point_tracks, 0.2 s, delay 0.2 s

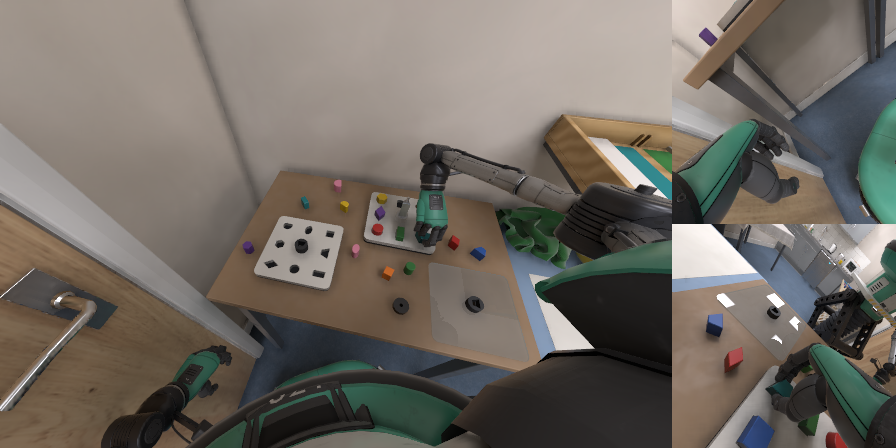R 259 34 637, -2 64 76, -1 76 -64, 19, tips 15 29 124, 24 60 124, 6 66 125, -10 43 57, -22 42 52. L -303 392 585, -3 63 78, -21 76 -62, 40, tips 15 -19 125, 21 -74 125, 4 -74 125, -12 -75 122, -27 -77 109. Base. Camera 1352, 2 -63 -78
0: (442.2, 205.1, 0.546)
1: (424.2, 229.5, 0.650)
2: (427.6, 240.4, 0.625)
3: (0.015, 0.029, 0.124)
4: (0.024, 0.060, 0.124)
5: (0.006, 0.066, 0.125)
6: (-0.010, 0.043, 0.057)
7: (-0.022, 0.042, 0.052)
10: (198.7, 367.0, 0.492)
11: (212.8, 387.0, 0.566)
12: (225.0, 359.9, 0.604)
13: (0.015, -0.019, 0.125)
14: (0.021, -0.074, 0.125)
15: (0.004, -0.074, 0.125)
16: (-0.012, -0.075, 0.122)
17: (-0.027, -0.077, 0.109)
base: (0.000, 0.000, 0.000)

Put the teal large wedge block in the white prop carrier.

0: (442.3, 205.4, 0.545)
1: (424.0, 229.0, 0.651)
2: (428.0, 241.7, 0.622)
3: (0.015, 0.027, 0.125)
4: (0.024, 0.063, 0.125)
5: (0.006, 0.070, 0.126)
6: (-0.011, 0.043, 0.057)
13: (0.015, -0.019, 0.124)
14: (0.021, -0.075, 0.125)
15: (0.004, -0.075, 0.125)
